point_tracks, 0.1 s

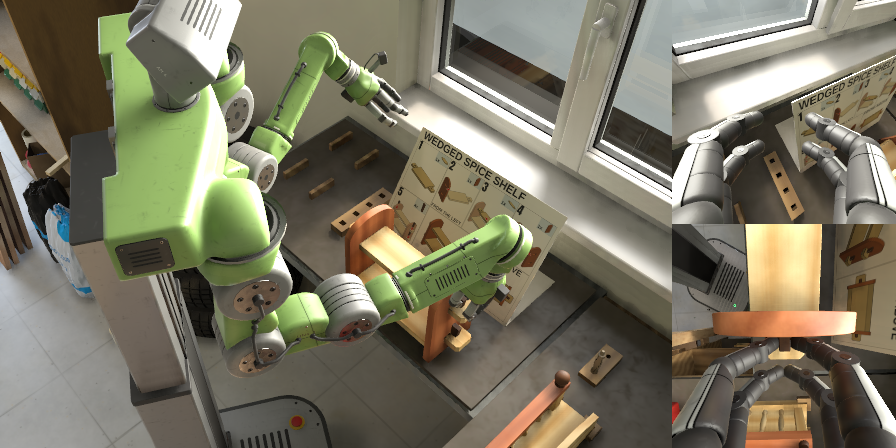R 275 168 1456, -9 55 83, 74 -53 42, 10, tips 18 -12 147, 18 14 147, -18 6 146, -18 -8 146. L 140 -274 1691, 71 41 57, 21 65 -73, 44, tips 18 30 147, 18 -30 147, -18 -30 147, -18 30 146. Base. Camera 2201, -3 -67 -74
0: (483.8, 276.3, 1.356)
1: (463.6, 308.6, 1.449)
2: (473.1, 300.3, 1.462)
3: (0.018, -0.012, 0.147)
4: (0.018, 0.014, 0.147)
5: (-0.018, 0.006, 0.146)
6: (-0.018, -0.008, 0.146)
10: (358.8, 82.3, 1.622)
11: (397.0, 116.0, 1.668)
12: (389.8, 101.6, 1.715)
13: (0.018, 0.030, 0.147)
14: (0.018, -0.030, 0.147)
15: (-0.018, -0.030, 0.147)
16: (-0.018, 0.030, 0.146)
base: (0.000, 0.000, 0.000)

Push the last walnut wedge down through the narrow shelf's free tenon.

0: (491.4, 275.5, 1.335)
1: (470.3, 308.2, 1.429)
2: (480.8, 299.1, 1.442)
3: (0.018, -0.014, 0.146)
4: (0.018, 0.016, 0.146)
5: (-0.018, 0.008, 0.145)
6: (-0.018, -0.010, 0.145)
10: (358.9, 82.3, 1.623)
11: (397.0, 116.0, 1.668)
12: (389.8, 101.6, 1.715)
13: (0.019, 0.030, 0.147)
14: (0.018, -0.031, 0.147)
base: (0.000, 0.000, -0.001)
